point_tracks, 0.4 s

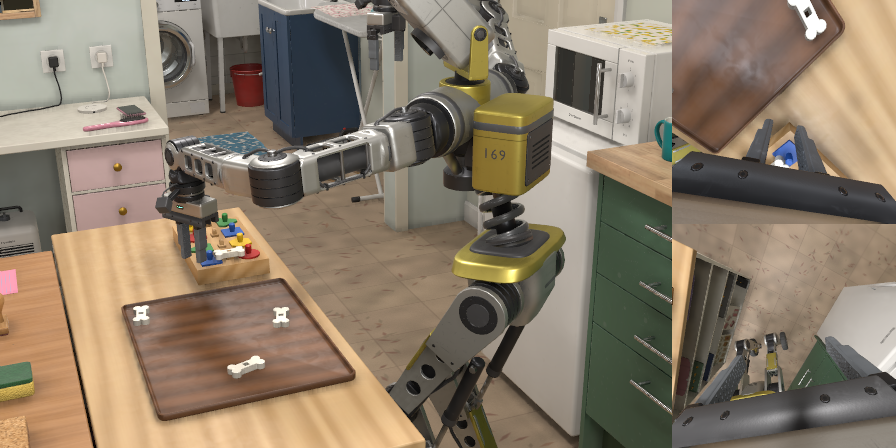R 124 -400 2279, 3 93 36, 54 -32 78, 110. L -283 59 1855, 3 93 36, -80 -19 57, 31. Base. Camera 800, -3 -93 -36
0: (385.4, 9.7, 2.236)
1: (372.4, 64.5, 2.228)
2: (398.7, 54.8, 2.330)
10: (187.4, 196.0, 1.812)
11: (183.6, 250.1, 1.870)
12: (202.0, 255.6, 1.841)
base: (0.000, 0.000, 0.000)

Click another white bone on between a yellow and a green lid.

0: (385.3, 9.8, 2.236)
1: (372.4, 64.5, 2.228)
2: (398.6, 54.8, 2.330)
10: (153.4, 223.9, 1.750)
11: (146.5, 281.6, 1.796)
12: (172.3, 282.4, 1.790)
